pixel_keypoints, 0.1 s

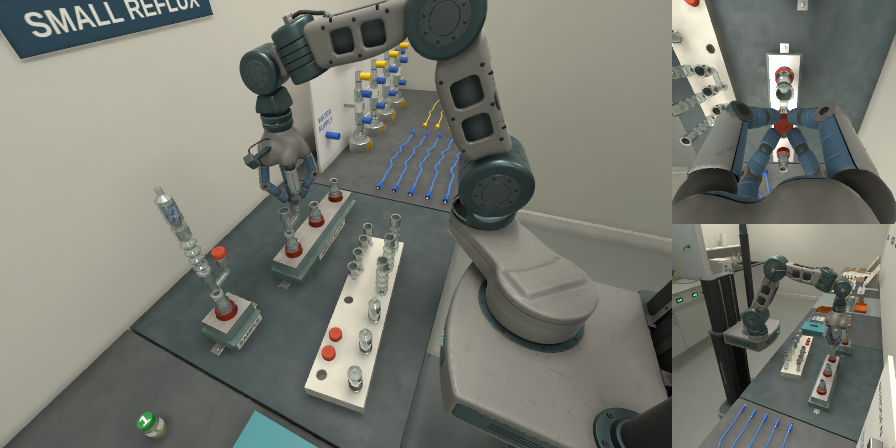R -99 -70 686, 8 75 66, -33 -60 73, 21, tips 0 -20 156, 20 0 157, 0 19 157, -20 0 157. Base. Camera 604, -7 -75 -66

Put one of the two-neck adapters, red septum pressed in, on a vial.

R446381501457458509455449493t500511495i483500491m500482491r518500491 B500500500
